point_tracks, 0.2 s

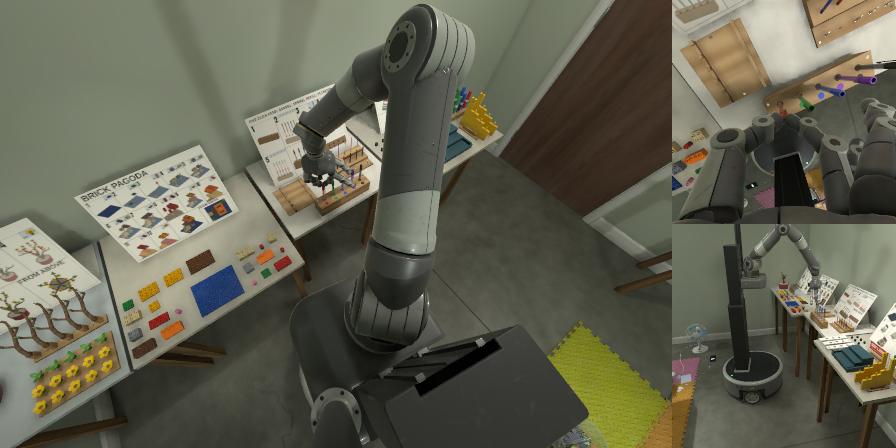R -51 -157 969, 6 37 93, 99 -14 -1, 0, tips 0 -13 176, 30 105 171, 0 10 179, -30 110 169. Base. Head -25 60. Camera 1707, 0 -50 -87
0: (317.6, 162.4, 0.858)
1: (318.9, 181.6, 0.969)
2: (324.2, 180.9, 0.969)
3: (0.000, -0.013, 0.176)
4: (0.030, 0.105, 0.171)
5: (0.000, 0.010, 0.179)
6: (-0.030, 0.110, 0.169)
base: (0.000, 0.000, 0.000)
head: (-0.436, 1.046)

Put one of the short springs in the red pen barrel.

0: (317.7, 162.4, 0.858)
1: (318.4, 181.7, 0.969)
2: (324.8, 180.8, 0.969)
3: (0.000, -0.016, 0.176)
5: (0.000, 0.013, 0.178)
6: (-0.030, 0.107, 0.170)
